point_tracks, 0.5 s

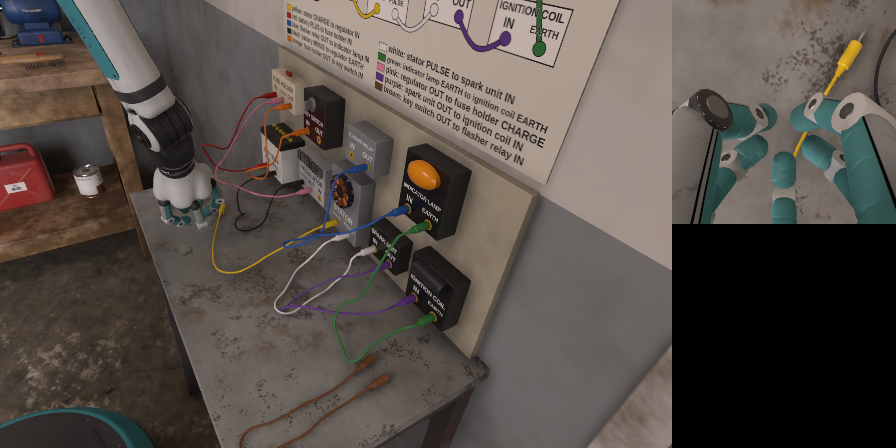R -282 -23 839, -9 51 86, 92 38 -13, 27, tips 0 -22 146, 20 -6 145, 13 17 145, -12 17 145, -19 -6 146. Base. Camera 553, 5 -80 -59
0: (180.2, 175.0, 0.736)
1: (183.4, 207.0, 0.842)
2: (203.9, 215.8, 0.836)
3: (0.000, -0.022, 0.146)
4: (0.020, -0.006, 0.145)
5: (0.013, 0.017, 0.145)
6: (-0.012, 0.017, 0.145)
7: (-0.019, -0.006, 0.146)
base: (0.000, 0.000, 0.000)

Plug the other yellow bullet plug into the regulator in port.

0: (177.3, 179.9, 0.760)
1: (193.7, 199.3, 0.879)
2: (211.6, 209.8, 0.867)
3: (0.000, -0.021, 0.146)
4: (0.022, -0.007, 0.147)
5: (0.013, 0.017, 0.146)
6: (-0.013, 0.018, 0.146)
7: (-0.021, -0.006, 0.146)
